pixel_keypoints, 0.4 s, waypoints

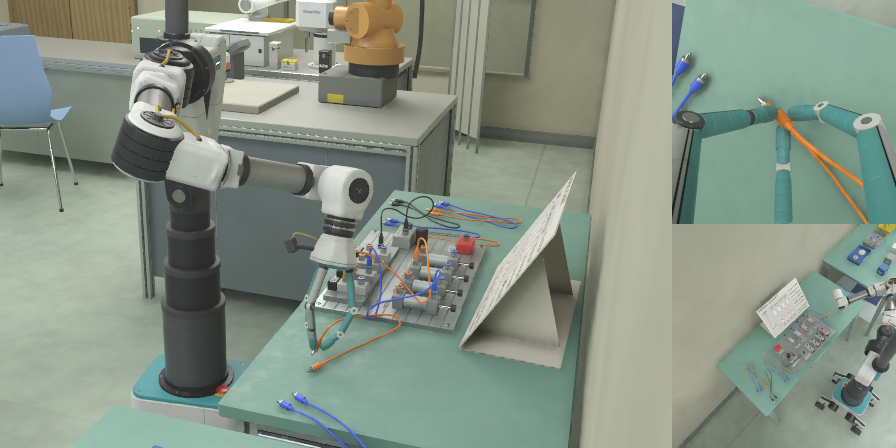R -34 219 1518, -18 98 6, 44 3 90, 11, tips 0 -13 199, 10 5 199, -10 5 200. Base. Camera 787, 3 -93 -36

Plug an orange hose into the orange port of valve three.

R494564499479659502485658496t500505499i493496498m508497498 B500500500
